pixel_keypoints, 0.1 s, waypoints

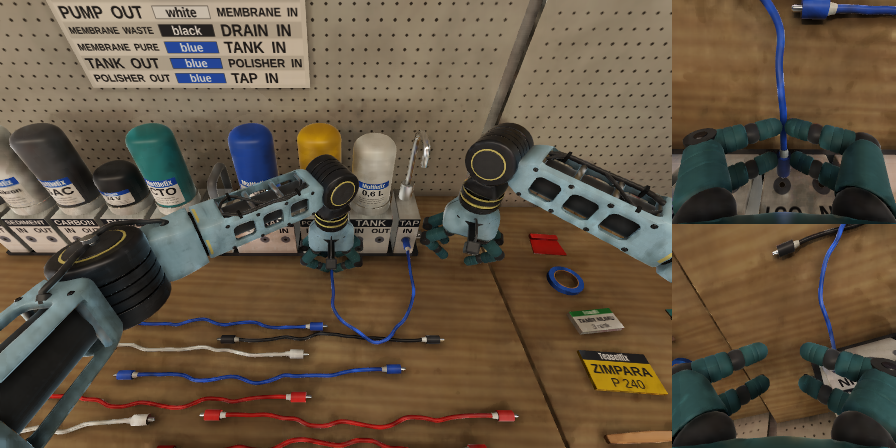R 219 58 580, 0 69 72, -95 -22 21, 27, tips 19 -22 109, 19 22 109, -19 22 109, -19 -22 109. L -9 87 650, -1 69 72, -100 -1 0, 1, tips 19 8 109, 19 -9 110, -19 -13 108, -19 13 109. Base. Head 0 45. Camera 566, 0 -71 -71

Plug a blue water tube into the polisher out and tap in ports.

R639476496632552495603541498t500501500i500499501m500499500r500500500 L494502503491559503499559503t500498498i500504497m500503498r500497498 B500500500 E500499
